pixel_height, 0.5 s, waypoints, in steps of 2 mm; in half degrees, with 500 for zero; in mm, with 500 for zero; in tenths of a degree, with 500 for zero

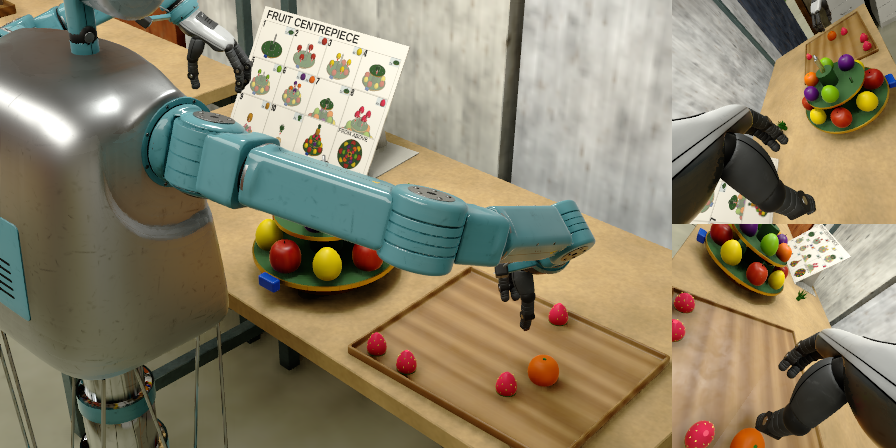R 260 915 1296, 0 100 0, -18 0 98, 59, tips 15 9 124, 21 84 125, 4 84 125. L -237 754 1811, 1 100 0, -98 1 20, 70, tips 15 -4 125, 21 -89 125, 4 -90 126. Base. Camera 1897, -1 51 86, 100 2 0

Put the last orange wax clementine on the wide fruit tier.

R541356454499513500501t500500500i500500500m500500500 L217083571500500500499t500500500i500500500m500500500 B500500500
